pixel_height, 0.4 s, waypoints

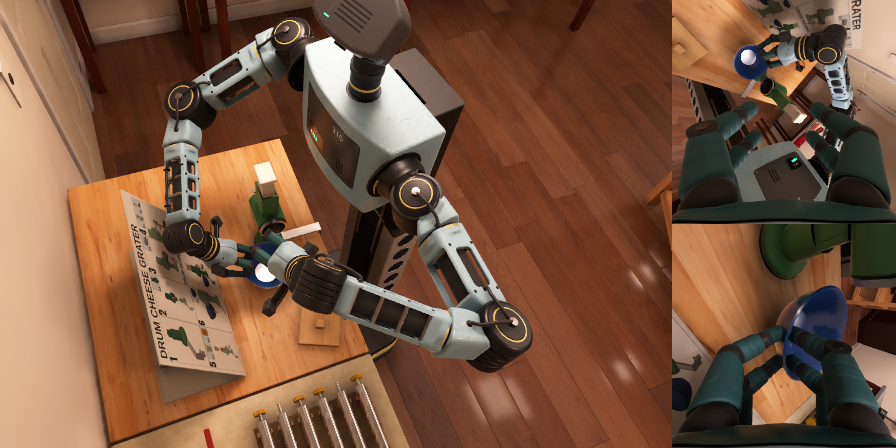R -120 1219 608, 54 84 13, 84 -54 5, 0, tips 20 -7 129, 19 8 131, -19 8 130, -19 -7 130. L -29 901 475, -31 73 61, -77 -57 29, 53, tips 18 34 131, 19 -35 131, -19 -34 131, -19 34 131. Base. Camera 1301, 7 85 52, 100 -8 0

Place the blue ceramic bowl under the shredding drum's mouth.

R260267057495471489500t499518490i501467477m500471480r501526484 L278253401500500500501i500500500m500499500r500500500 B500500500
